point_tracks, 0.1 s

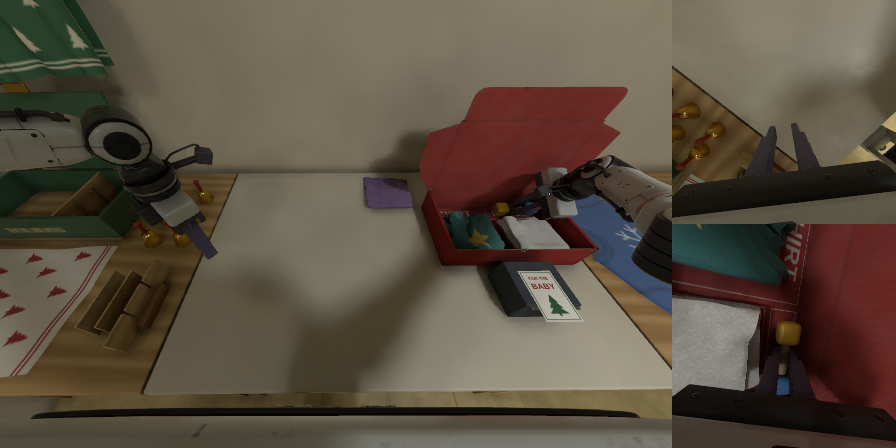R 576 -48 729, 0 23 97, 0 -97 23, 15. L -287 51 491, 0 65 76, 76 50 -42, 28. Base. Head 0 50. Camera 551, 0 -64 -77
0: (546.3, 195.5, 0.612)
1: (513.2, 213.4, 0.725)
2: (511.3, 203.1, 0.733)
10: (174.5, 208.3, 0.400)
11: (210.1, 252.4, 0.481)
12: (198.8, 240.6, 0.501)
base: (0.000, 0.000, 0.000)
head: (-0.001, 0.872)

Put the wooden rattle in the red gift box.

0: (546.5, 195.2, 0.611)
1: (513.3, 212.6, 0.724)
2: (511.6, 203.8, 0.731)
head: (-0.002, 0.870)
